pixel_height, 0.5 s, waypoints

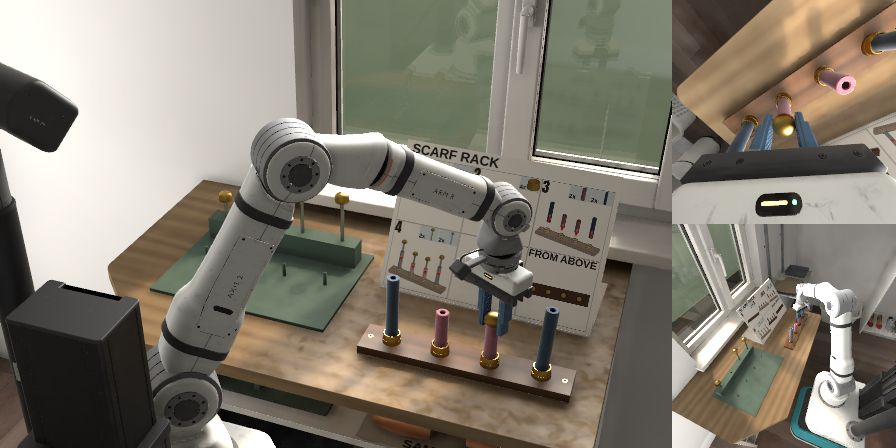R 258 929 1245, 1 100 1, -64 -1 77, 30. Base. Camera 1038, -1 51 86, 100 1 0

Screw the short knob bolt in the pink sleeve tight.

R492322108499537500494 B500500500
